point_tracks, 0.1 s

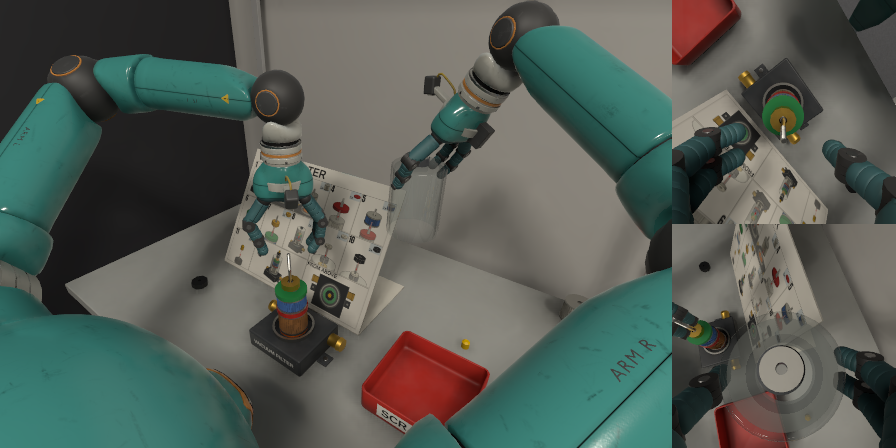R 138 -82 601, -32 56 77, 77 -31 55, 82, tips 0 -52 145, 12 48 147, -12 48 146. L -81 34 615, -1 87 49, -97 10 -20, 63, tips 0 41 145, 12 -39 146, -12 -40 146. Base. Camera 563, 0 -87 -50
0: (463.3, 114.7, 0.509)
1: (398.8, 180.2, 0.573)
2: (439.5, 165.3, 0.629)
3: (0.000, -0.052, 0.145)
4: (0.012, 0.048, 0.147)
5: (-0.012, 0.048, 0.146)
10: (282.1, 176.3, 0.556)
11: (261.1, 246.4, 0.607)
12: (311.2, 240.7, 0.624)
13: (0.000, 0.041, 0.145)
14: (0.012, -0.039, 0.146)
15: (-0.012, -0.040, 0.146)
base: (0.000, 0.000, 0.000)

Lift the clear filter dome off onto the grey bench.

0: (474.2, 145.3, 0.533)
1: (414.8, 202.2, 0.606)
2: (450.0, 189.0, 0.650)
3: (0.000, -0.034, 0.144)
4: (0.012, 0.034, 0.146)
5: (-0.012, 0.034, 0.145)
10: (283.1, 190.2, 0.568)
11: (262.4, 257.9, 0.618)
12: (311.6, 252.0, 0.635)
14: (0.012, -0.040, 0.146)
